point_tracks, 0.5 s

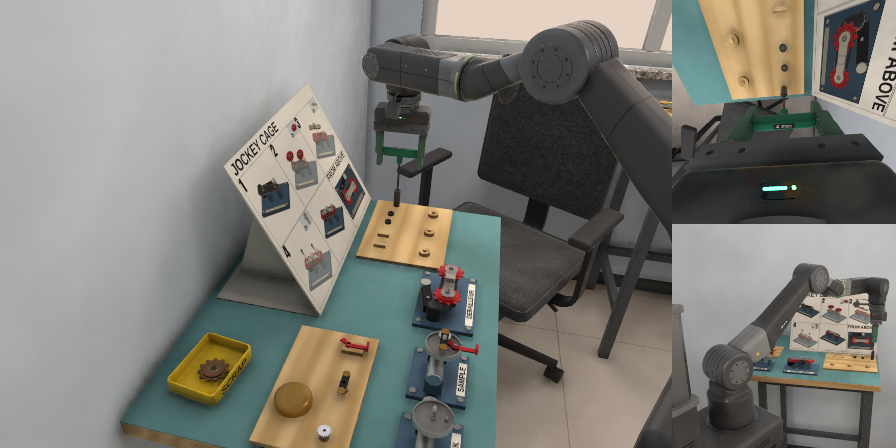R 137 -136 1191, 0 85 53, -97 -14 22, 75. Base. Camera 635, 1 -85 -53
0: (402.2, 106.3, 1.128)
1: (420.6, 162.3, 1.181)
2: (376.9, 157.4, 1.202)
base: (0.000, 0.000, 0.000)

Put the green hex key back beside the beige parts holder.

0: (401.0, 121.4, 1.144)
1: (416.9, 175.8, 1.198)
2: (378.3, 171.2, 1.217)
